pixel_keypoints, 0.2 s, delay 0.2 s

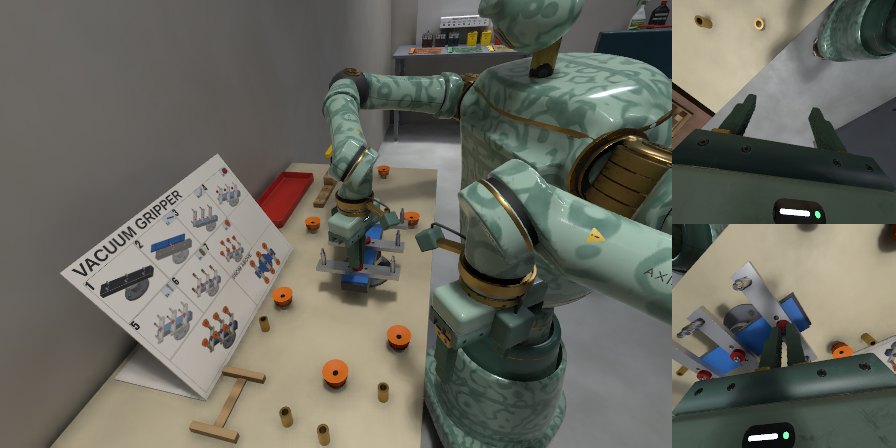R 42 71 718, 6 83 56, -58 48 -65, 9. L 167 162 430, 7 83 56, 92 -26 28, 74. Base. Camera 566, -7 -83 -55

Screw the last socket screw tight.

R518477500524551487515553511 L653590500 B500500500
